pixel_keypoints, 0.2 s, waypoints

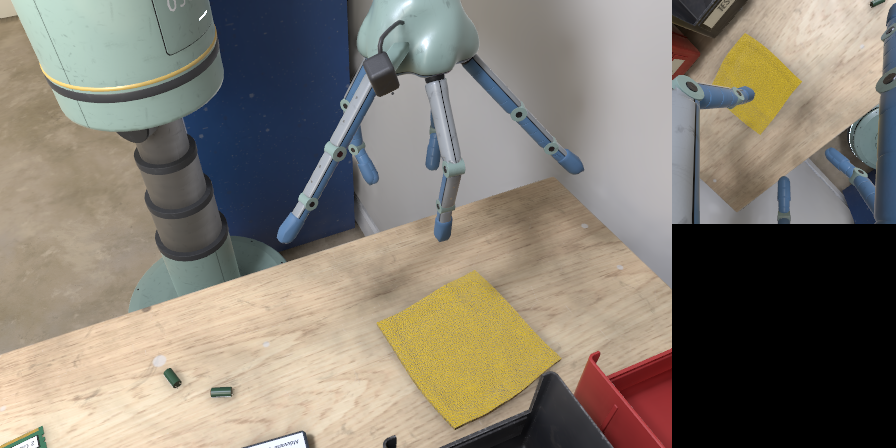R 79 -32 553, 10 77 63, -24 -59 77, 101, tips 0 -60 192, 135 -44 169, 32 44 192, -32 44 192, -136 -44 168. Camera 1410, -5 -70 -71

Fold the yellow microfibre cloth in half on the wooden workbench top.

R594313483626540481573441480t500499500i504499497m499499500r501499500l497499498
